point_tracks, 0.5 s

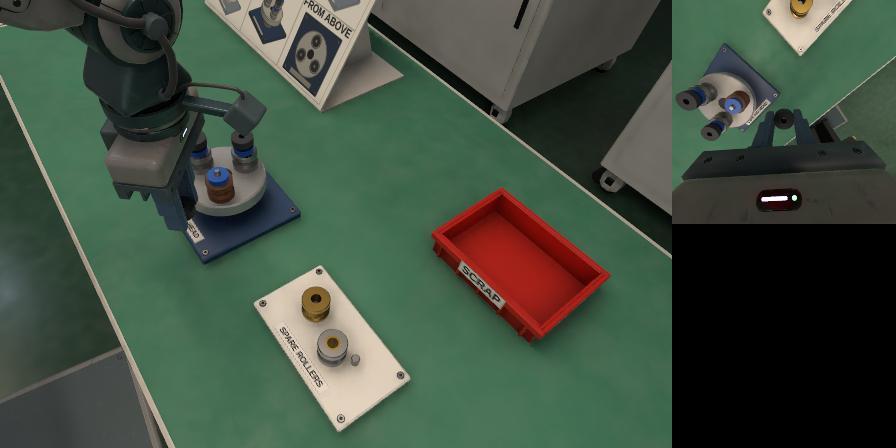R -165 -18 508, -5 61 79, -10 78 -61, 27. Base. Camera 528, 5 -61 -79
0: (152.1, 117.9, 0.413)
1: (186.9, 189.8, 0.522)
2: (173.6, 223.1, 0.494)
base: (0.000, 0.000, 0.000)

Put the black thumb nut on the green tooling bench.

0: (142.0, 152.4, 0.417)
1: (183.6, 220.2, 0.524)
2: (159.8, 247.1, 0.501)
